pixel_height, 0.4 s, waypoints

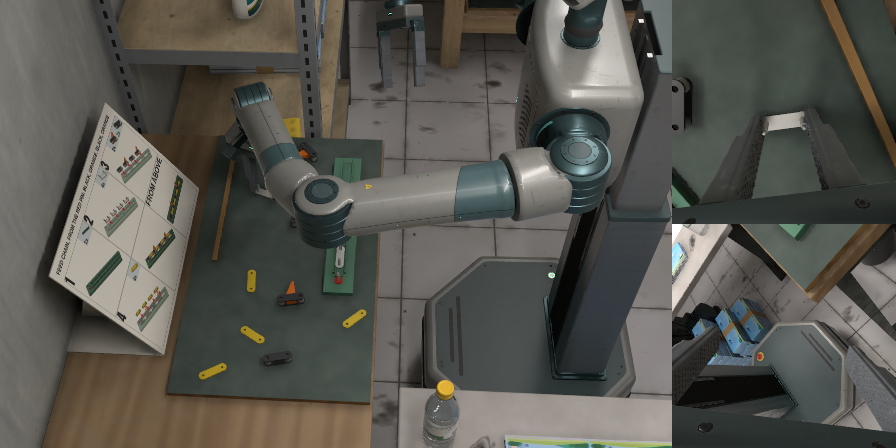R 110 1391 1482, 5 73 -68, -48 61 63, 128. L -197 1462 1234, 0 100 0, -91 0 42, 43. Base. Camera 1496, -2 79 61, 100 3 0

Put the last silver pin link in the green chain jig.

R402081105 L264186037500500500492 B500500500
